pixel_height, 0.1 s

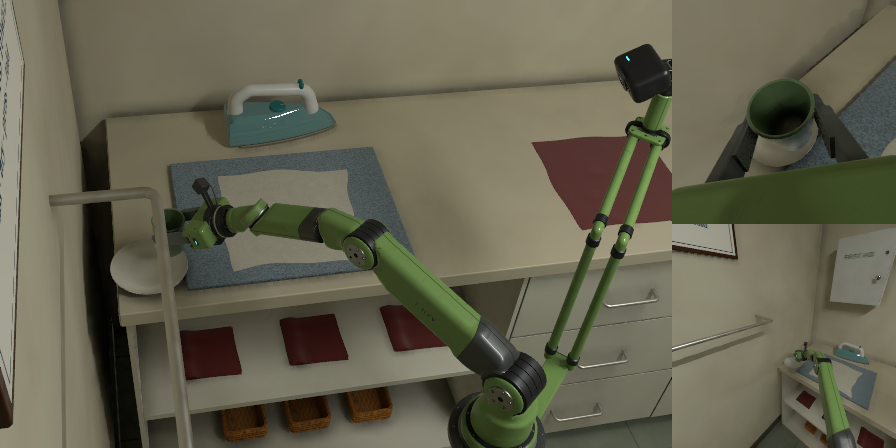R -249 1304 1308, -82 49 31, 36 0 93, 63. Camera 1417, 5 69 72, 100 -7 0

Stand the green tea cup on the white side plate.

R148235097500501501491
